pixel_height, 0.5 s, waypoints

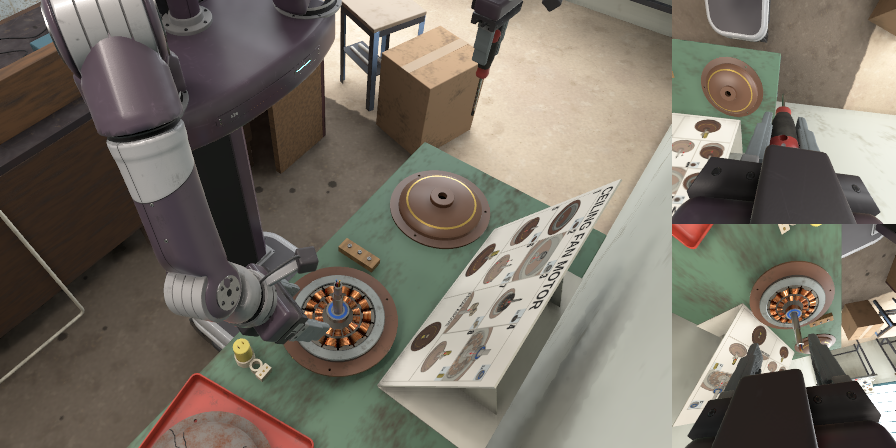R -49 671 345, 42 85 31, -59 0 81, 66. L 291 594 865, 0 100 0, 67 0 74, 33. Base. Camera 865, 0 80 60, 100 0 0

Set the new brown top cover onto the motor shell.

R357235196 L485051271500500500490 B500500500
